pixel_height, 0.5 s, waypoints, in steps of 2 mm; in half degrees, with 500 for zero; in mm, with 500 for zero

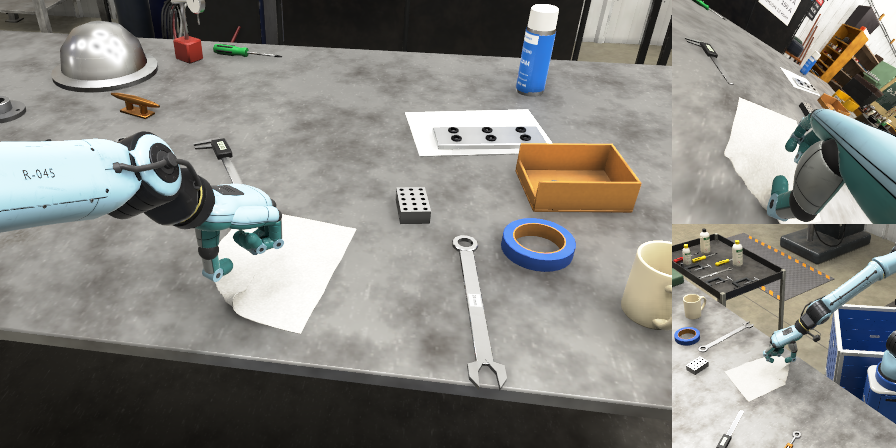R -130 549 692, 7 99 10, 64 -12 76, 26, tips 19 26 128, 20 86 130, 7 52 88, -12 48 79, -26 47 71. Camera 1500, 0 58 82, 100 0 0

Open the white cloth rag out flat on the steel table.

R242266464490538510501t500500500i500500500m500500500r500500500l501500500
